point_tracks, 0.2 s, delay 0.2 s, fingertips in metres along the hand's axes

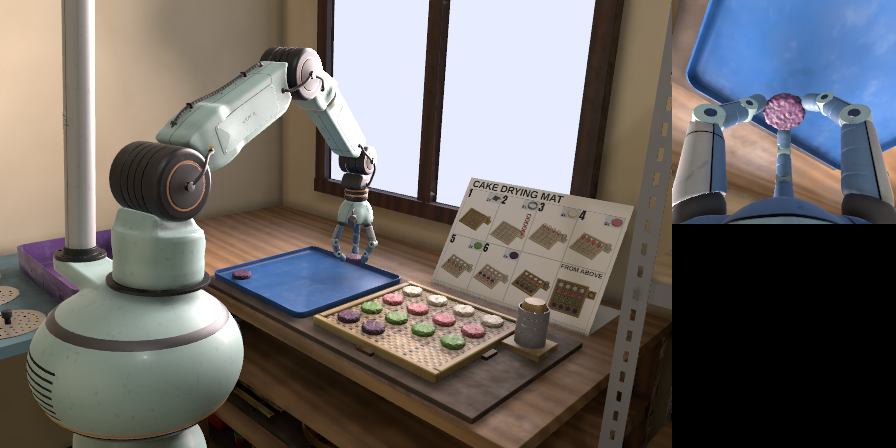R 47 81 1511, -3 96 27, -80 -18 57, 46, tips 0 -31 147, 27 15 147, -27 16 146. Base. Camera 1349, 2 -96 -26
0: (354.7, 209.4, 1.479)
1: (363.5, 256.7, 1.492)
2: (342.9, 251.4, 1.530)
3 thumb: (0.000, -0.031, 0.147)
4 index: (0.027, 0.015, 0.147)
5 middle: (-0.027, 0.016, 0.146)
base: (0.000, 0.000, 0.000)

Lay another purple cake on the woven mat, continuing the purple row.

0: (364.4, 218.0, 1.386)
1: (370.5, 268.0, 1.402)
2: (354.2, 263.0, 1.434)
3 thumb: (0.000, -0.022, 0.144)
4 index: (0.016, 0.009, 0.143)
5 middle: (-0.016, 0.009, 0.142)
